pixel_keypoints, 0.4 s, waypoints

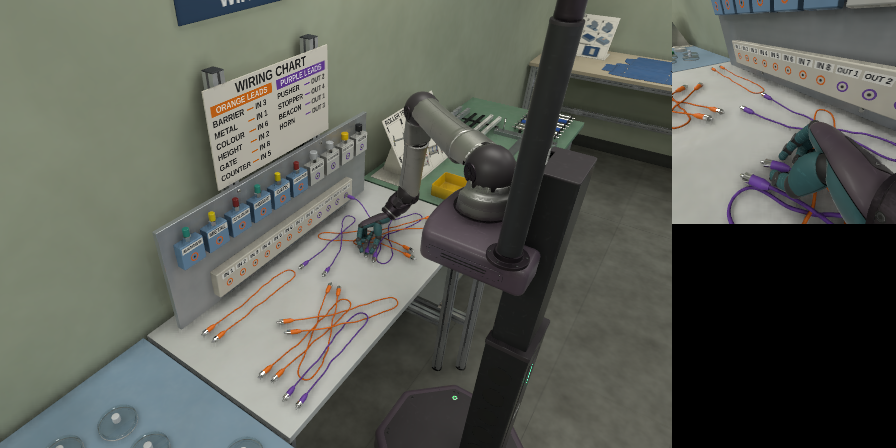R 104 87 1682, -14 99 1, -98 -14 15, 9, tips 18 30 125, 16 63 126, 7 44 75, -10 41 66, -21 39 59. Base. Camera 1055, 0 -82 -58

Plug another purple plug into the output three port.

R534488502532540502527540501t496508499i500492500m500500500r500500500l500500500 B500500500
